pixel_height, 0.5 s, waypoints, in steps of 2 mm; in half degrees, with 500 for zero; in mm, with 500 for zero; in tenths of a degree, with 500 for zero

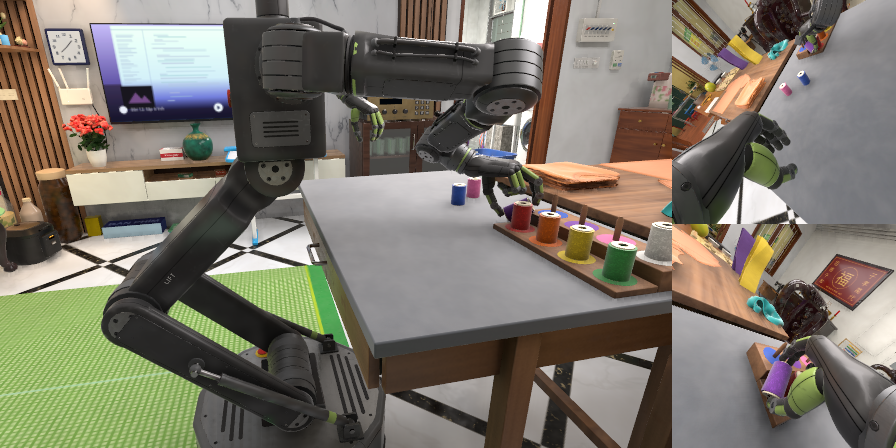R 387 248 799, 42 89 -21, 80 -46 -38, 57, tips 15 11 124, 24 83 125, 7 84 125, -10 40 66, -21 39 59. L 94 152 1249, 8 100 -4, -86 9 50, 30, tips 15 -25 124, 21 -69 126, 4 -69 125, -12 -69 122, -28 -72 109. Base. Camera 1041, -1 33 94, 100 2 0

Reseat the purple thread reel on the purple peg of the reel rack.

R516204396501500499479t500510499i500493500m500494499r500500494l500500495 L365137444500501500499t500500500i500501500m500501500r500501500l500500500 B500500500
